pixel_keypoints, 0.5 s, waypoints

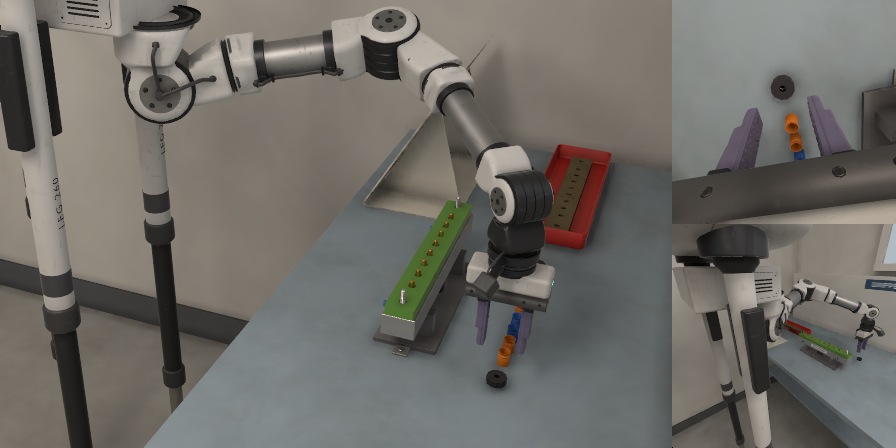R 234 162 1224, -2 88 47, -93 -19 30, 46. Base. Camera 797, 3 -88 -47

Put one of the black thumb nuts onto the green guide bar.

R668621525681733523637717523 B500500500
